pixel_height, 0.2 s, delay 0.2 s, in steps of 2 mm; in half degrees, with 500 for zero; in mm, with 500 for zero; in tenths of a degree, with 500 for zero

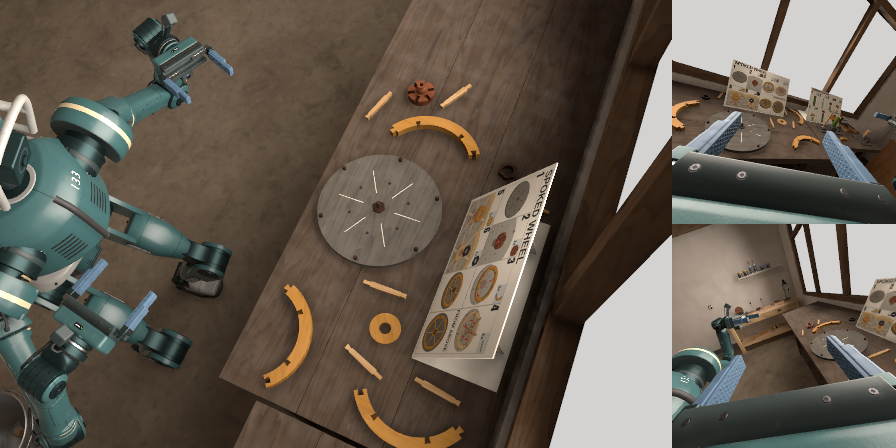R -508 936 355, 53 7 84, 84 9 -54, 110. L -407 963 827, 71 7 -70, -68 -15 -71, 110. Base. Camera 2081, -11 90 43, 99 12 0

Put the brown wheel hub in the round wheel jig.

R125281572500500500500 L207082558500500500500 B529535491
